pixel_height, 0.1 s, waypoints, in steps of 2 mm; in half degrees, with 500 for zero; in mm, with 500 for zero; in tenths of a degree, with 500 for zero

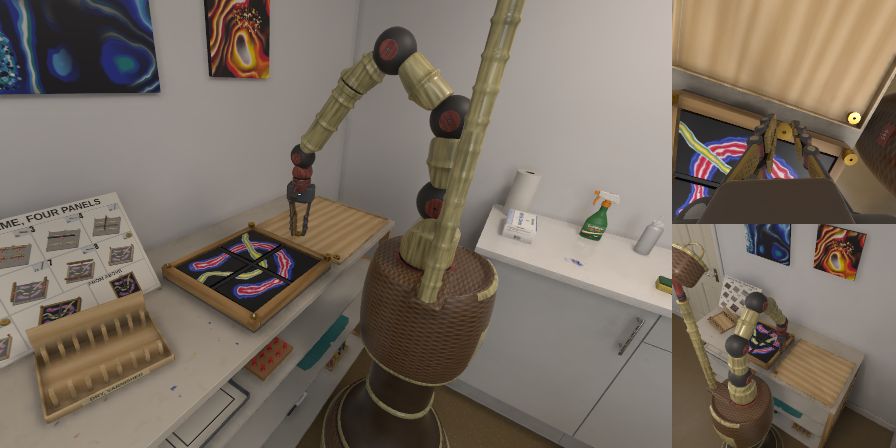R -80 558 1047, 0 100 1, 99 0 -17, 24. Base. Camera 1515, 5 45 89, 99 -10 0

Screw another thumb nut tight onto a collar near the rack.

R298232478499461500491 B500500500
